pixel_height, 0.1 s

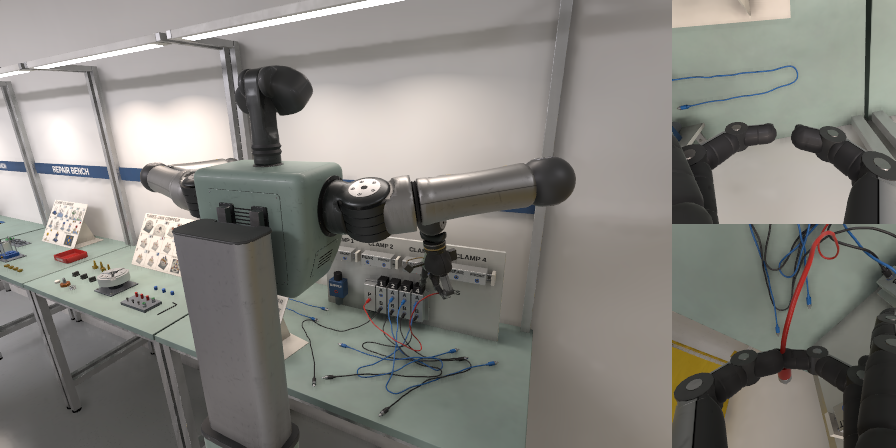R 277 527 933, 17 98 7, -21 -3 98, 0, tips 0 -9 128, 23 84 143, 0 3 131, -23 76 146. L -397 513 1419, 5 100 5, -66 0 75, 11, tips 0 15 129, 23 -101 130, 0 -14 131, -23 -101 130. Base. Camera 793, -2 31 95, 100 5 0

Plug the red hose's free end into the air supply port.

R427282285499490502500t500505498i500505496m500491494r500501499 L246241280500500500501t500501500i500498499m500500500r500498499 B500500500
